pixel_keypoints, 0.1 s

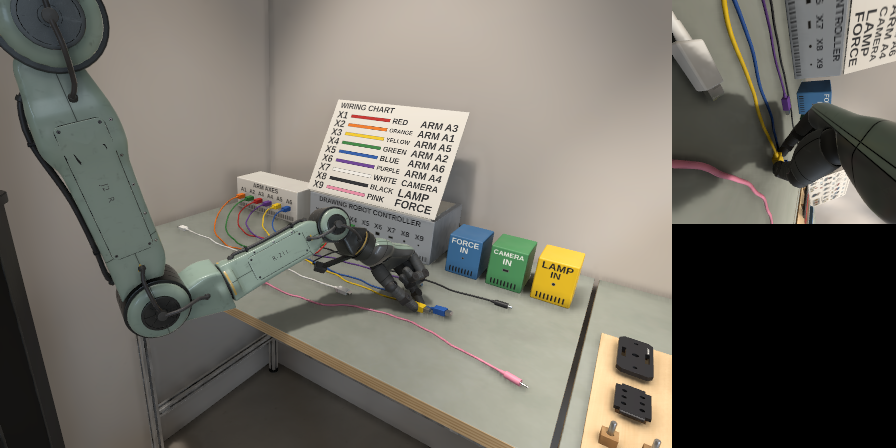R 172 167 911, 55 83 -12, 58 -28 76, 1, tips 19 42 149, 21 72 151, 8 53 86, -13 49 77. Base. Camera 493, 4 -93 -36

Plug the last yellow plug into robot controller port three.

R546546500575618502578614496t502518494i504479492m500500496r500500498 B500500500
